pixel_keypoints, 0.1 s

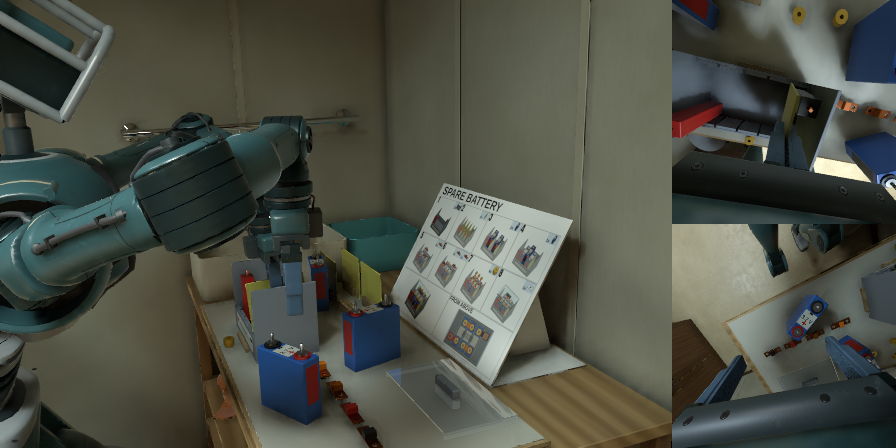R -61 92 858, 3 97 23, -12 -23 97, 110. L -111 126 1146, 11 96 24, 34 20 -92, 2. Base. Camera 1289, -5 -97 -23

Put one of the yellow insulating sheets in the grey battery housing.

R451472500 L432509500441605502438600498 B500500500
